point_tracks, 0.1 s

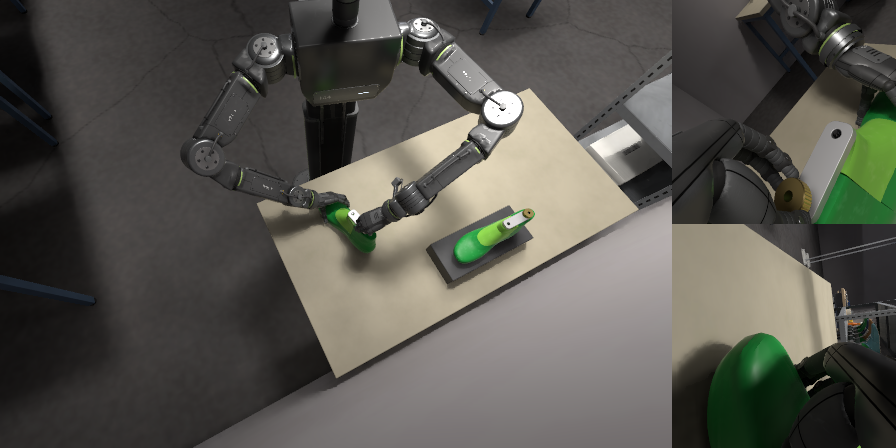R -2 -44 1167, 42 64 64, 71 -67 21, 81, tips 12 -11 103, 17 89 104, 3 87 105, -11 83 102, -23 82 89. L 99 7 1007, -2 36 93, 97 -23 11, 23, tips 12 -22 104, 20 -57 105, 5 -57 105, -9 -36 47, -18 -35 43. Base. Camera 1099, 3 -37 -93
0: (319.5, 186.8, 1.090)
1: (324.4, 220.0, 1.157)
2: (344.3, 201.5, 1.178)
3: (0.012, -0.011, 0.103)
4: (0.017, 0.089, 0.104)
5: (0.003, 0.087, 0.105)
6: (-0.011, 0.083, 0.102)
7: (-0.023, 0.082, 0.089)
10: (371.6, 209.7, 0.895)
11: (373.4, 223.5, 1.009)
12: (360.1, 226.7, 1.005)
13: (0.012, -0.022, 0.104)
14: (0.020, -0.057, 0.105)
15: (0.005, -0.057, 0.105)
16: (-0.009, -0.036, 0.047)
17: (-0.018, -0.035, 0.043)
base: (0.000, 0.000, 0.000)

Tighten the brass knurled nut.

0: (319.6, 187.5, 1.092)
1: (325.4, 219.7, 1.160)
2: (343.3, 203.1, 1.179)
3: (0.014, 0.002, 0.107)
4: (0.017, 0.080, 0.107)
5: (0.003, 0.084, 0.106)
6: (-0.011, 0.080, 0.103)
10: (372.3, 209.6, 0.895)
11: (371.5, 225.7, 1.006)
12: (362.3, 224.6, 1.006)
13: (0.012, -0.027, 0.103)
14: (0.020, -0.055, 0.105)
15: (0.005, -0.055, 0.105)
16: (-0.009, -0.036, 0.046)
17: (-0.018, -0.034, 0.044)
